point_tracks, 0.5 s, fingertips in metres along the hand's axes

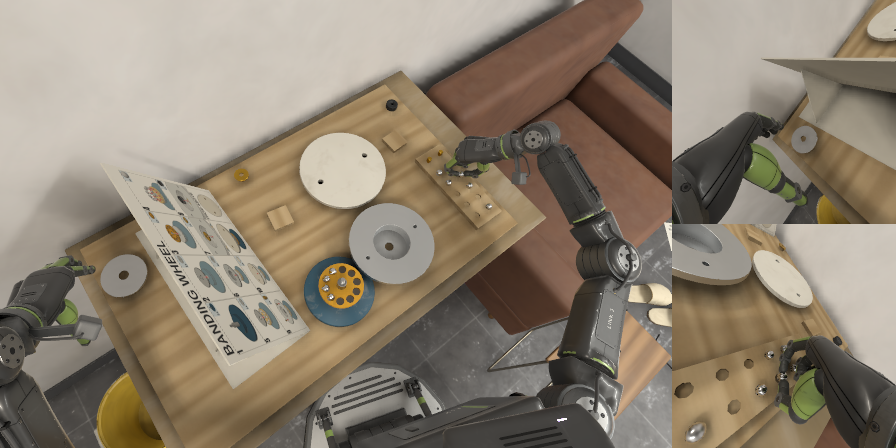R 322 -130 1043, -8 40 91, -95 -32 6, 1, tips 16 34 106, 25 57 108, 7 43 66, -10 40 59, -21 40 53. L -413 130 658, -7 40 91, 22 90 -38, 96, tips 15 12 123, 21 -106 124, 4 -106 125, -13 -107 122, -28 -104 102. Base. Camera 904, 8 -40 -91
0: (477.1, 146.7, 0.934)
1: (462.6, 174.4, 1.043)
2: (454.7, 171.8, 1.044)
3 thumb: (0.016, 0.034, 0.106)
4 index: (0.025, 0.057, 0.108)
5 middle: (0.007, 0.043, 0.066)
6 ring: (-0.010, 0.040, 0.059)
7 little: (-0.021, 0.040, 0.053)
10: (39.6, 283.1, 0.549)
11: (83.0, 338.0, 0.636)
12: (84.6, 269.0, 0.680)
13 thumb: (0.015, 0.012, 0.123)
14 index: (0.021, -0.106, 0.124)
15 middle: (0.004, -0.106, 0.125)
16 ring: (-0.013, -0.107, 0.122)
17 little: (-0.028, -0.104, 0.102)
base: (0.000, 0.000, 0.000)

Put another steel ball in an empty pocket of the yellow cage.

0: (464.1, 164.7, 0.878)
1: (449.7, 191.2, 0.988)
2: (441.8, 189.7, 0.988)
3 thumb: (0.020, 0.038, 0.103)
4 index: (0.020, 0.051, 0.104)
5 middle: (0.007, 0.044, 0.063)
6 ring: (-0.010, 0.042, 0.056)
7 little: (-0.021, 0.041, 0.051)
10: (39.5, 283.3, 0.548)
11: (82.9, 338.2, 0.636)
12: (84.4, 269.2, 0.680)
